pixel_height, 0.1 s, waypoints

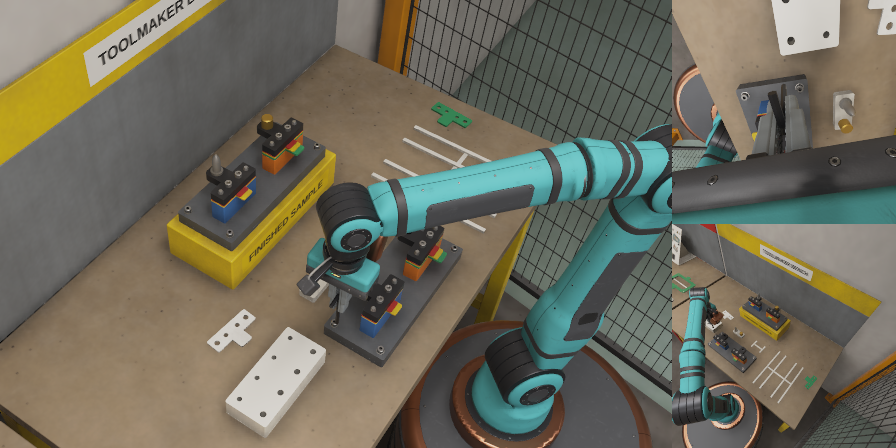R 80 1135 806, 1 100 1, -87 0 49, 6. Camera 1292, 5 76 65, 100 -7 0

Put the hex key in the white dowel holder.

R317323126500502500494
